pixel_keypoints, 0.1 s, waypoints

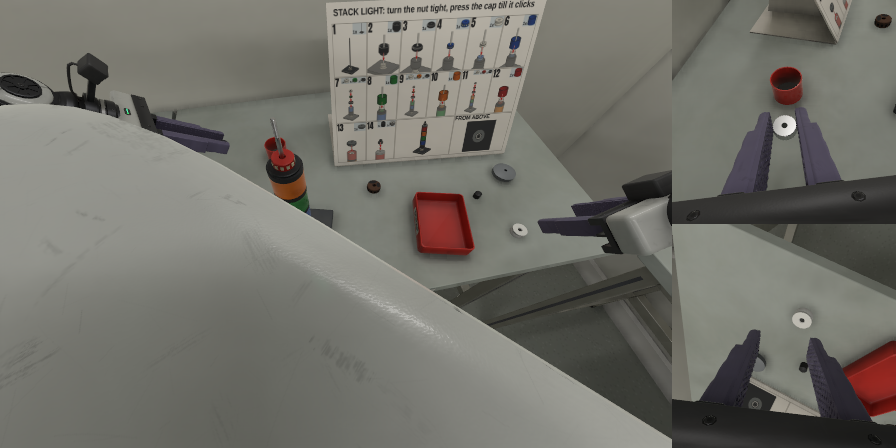R 384 -10 431, 6 2 100, -91 42 5, 50. L -242 -170 533, 68 -5 74, 52 74 -43, 25. Base. Head 35 60. Camera 467, 0 -50 -87

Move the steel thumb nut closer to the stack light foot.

R780468578730481557689485557 L327400576393421567387404561 B500500500 E498499
